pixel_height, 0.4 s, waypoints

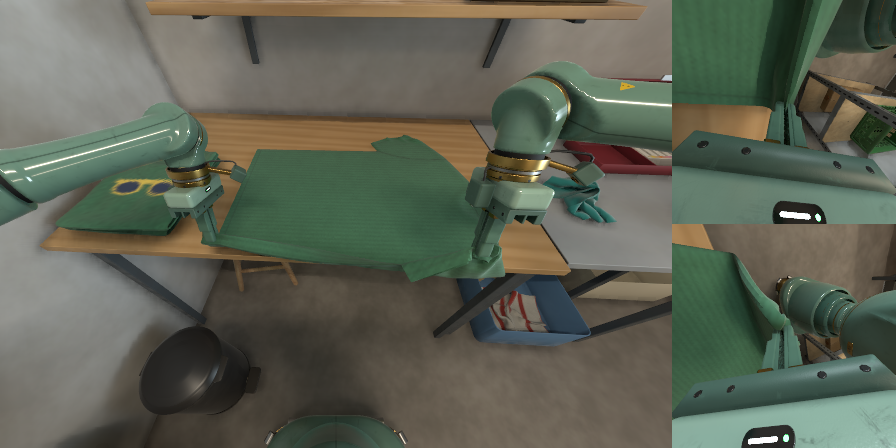R 244 316 214, -2 93 -37, -3 -37 -93, 4. L -272 393 300, -1 95 -31, -4 -31 -95, 3. Base. Head 0 50. Camera 456, 0 77 64, 100 0 0

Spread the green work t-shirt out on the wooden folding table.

R472212161500500500501 L213225067491500500501
